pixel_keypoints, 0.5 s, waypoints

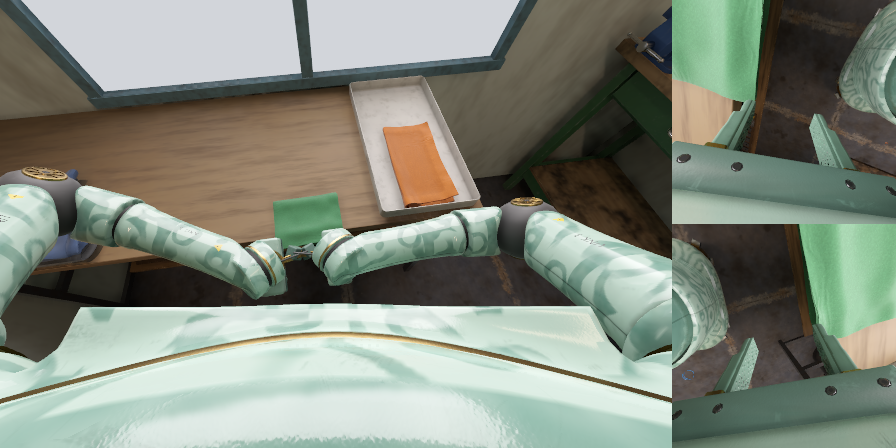R -6 80 615, -7 13 99, -14 -98 12, 64. L -135 99 607, -3 13 99, 14 98 -12, 64. Base. Head 0 64. Camera 1406, 0 -44 -90

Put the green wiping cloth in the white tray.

R507576536503568551498519496 L444590540452579554446530499 B500500500
